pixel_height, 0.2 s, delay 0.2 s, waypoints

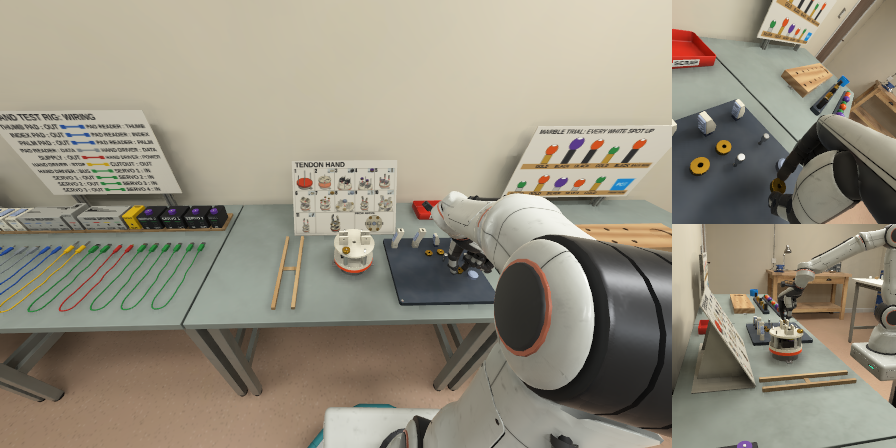R 398 570 490, 0 100 0, 96 0 28, 8, tips 21 46 176, 22 87 178, 10 64 89, -14 60 80, -31 59 72. Base. Camera 620, 0 62 78, 100 0 0

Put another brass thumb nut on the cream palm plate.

R435253082500501500492t502513497i502487496m500500500r499500500l501500500 B500500500
